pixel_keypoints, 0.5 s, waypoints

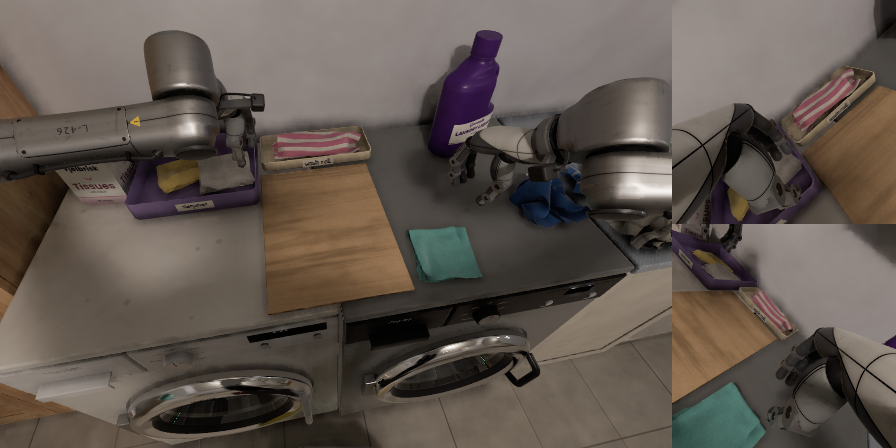R 235 -63 567, -5 59 81, -48 -72 50, 36, tips 14 25 134, 25 77 135, 7 77 135, -11 78 131. L -177 -142 630, 0 63 78, 2 78 -63, 40, tips 14 -23 134, 25 -79 135, 7 -79 135, -11 -80 131. Base. Head 0 49. Camera 550, 0 -66 -75

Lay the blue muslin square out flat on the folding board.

R664362501645462498621428503t500500500i500499500m500499500r500499500 L409301480420405480424379478t500500500i500500500m500500500r500500500 B500500500
